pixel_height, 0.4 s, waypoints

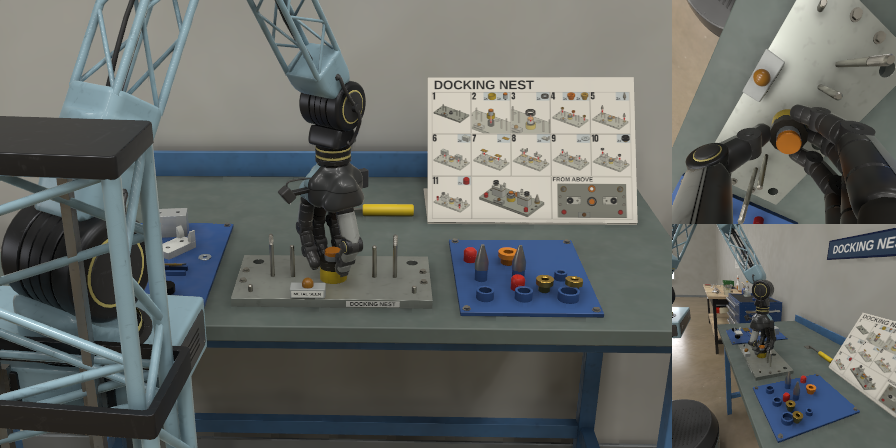R -11 699 1458, 0 100 0, -49 0 87, 42, tips 0 -28 175, 30 16 176, 0 37 178, -30 18 177. Base. Camera 750, 0 40 92, 100 1 0

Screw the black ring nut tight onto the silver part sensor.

R332256051499595499486t500531487i500490496m500478495r500488496 B501500500
